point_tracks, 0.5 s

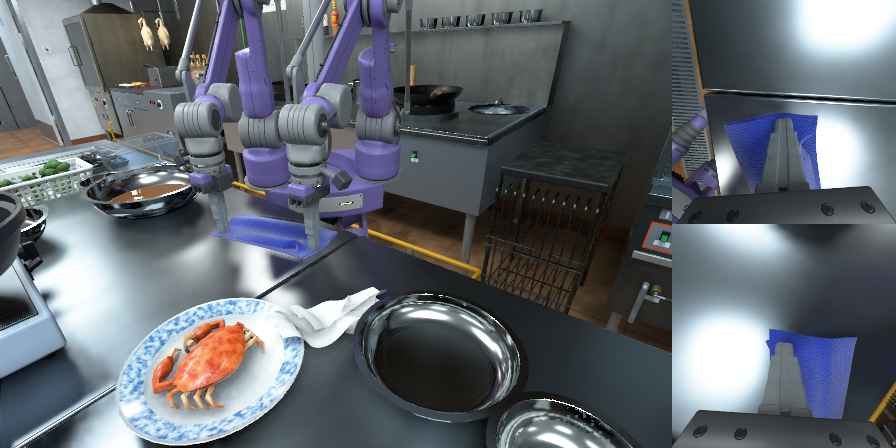R -257 7 808, 5 89 46, 54 -41 73, 0. L -45 39 726, 4 89 46, -55 40 -73, 0. Camera 1181, -5 -89 -46
0: (211.0, 176.2, 0.754)
1: (218.8, 228.0, 0.801)
2: (225.6, 224.4, 0.816)
10: (308.5, 187.2, 0.671)
11: (310.0, 244.3, 0.719)
12: (315.8, 239.9, 0.733)

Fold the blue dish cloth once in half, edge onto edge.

0: (209.8, 170.6, 0.759)
1: (215.2, 223.4, 0.802)
2: (225.7, 218.0, 0.825)
10: (309.6, 182.0, 0.668)
11: (309.8, 240.9, 0.712)
12: (318.6, 234.2, 0.735)
